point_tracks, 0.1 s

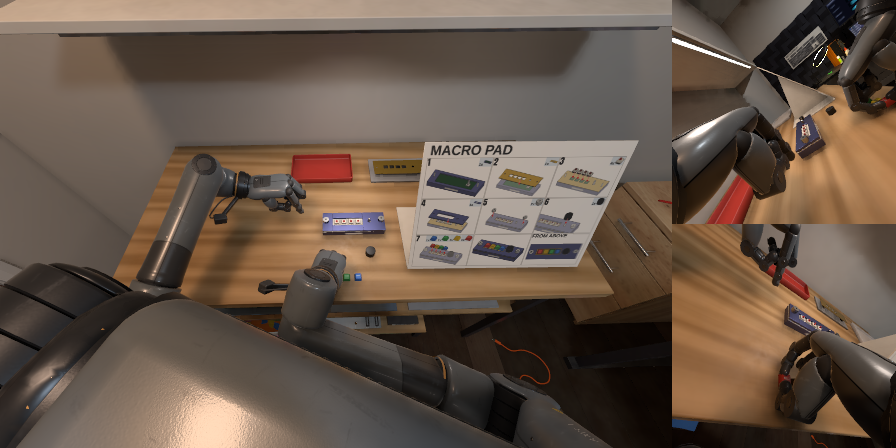R -25 134 625, 0 56 83, 29 -79 54, 0, tips 16 34 107, 25 55 108, 6 45 64, -14 43 56. L -96 -42 676, 53 42 74, -84 37 39, 0, tips 23 -44 81, 23 -47 124, 6 -44 75, -13 -41 67. Head 22 56. Camera 594, 0 -56 -83
0: (322.4, 255.7, 0.525)
1: (323.2, 282.2, 0.619)
2: (325.8, 274.6, 0.630)
3: (0.016, 0.034, 0.107)
4: (0.025, 0.055, 0.108)
5: (0.006, 0.045, 0.064)
6: (-0.014, 0.043, 0.056)
10: (264.9, 182.0, 0.587)
11: (295.3, 208.4, 0.680)
12: (301.3, 205.3, 0.672)
13: (0.023, -0.044, 0.081)
14: (0.023, -0.047, 0.124)
15: (0.006, -0.044, 0.075)
16: (-0.013, -0.041, 0.067)
head: (0.382, 0.978)

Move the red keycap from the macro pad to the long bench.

0: (322.4, 256.1, 0.527)
1: (323.2, 282.5, 0.621)
2: (325.8, 274.9, 0.632)
3: (0.018, 0.038, 0.105)
4: (0.024, 0.051, 0.106)
6: (-0.013, 0.043, 0.056)
14: (0.024, -0.046, 0.123)
